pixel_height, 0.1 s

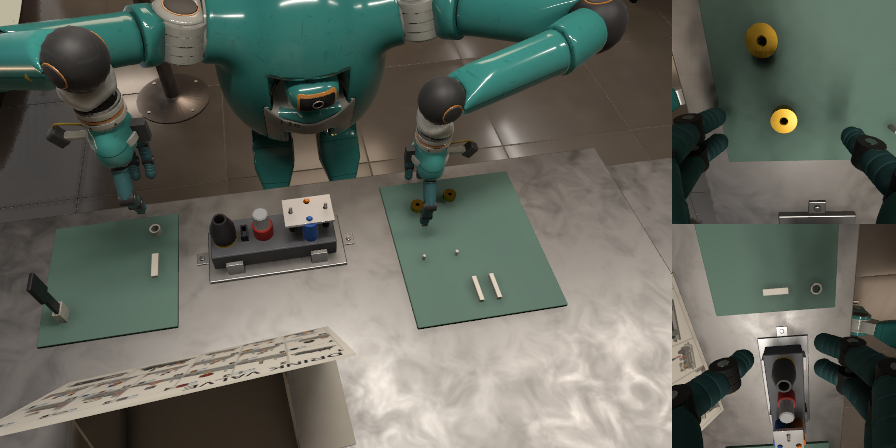R -292 615 493, 1 100 0, -14 0 99, 48, tips 0 -33 146, 12 32 146, -12 32 147. L 163 773 605, 0 100 1, 9 1 -100, 92, tips 0 55 146, 12 -54 147, -12 -54 147. Base. Camera 821, 1 82 57, 100 -1 0

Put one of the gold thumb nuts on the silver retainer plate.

R139187205500500500501t500500500i500499500m500500500 L418194046500500500475t500486500i500511500m500512500 B500500500
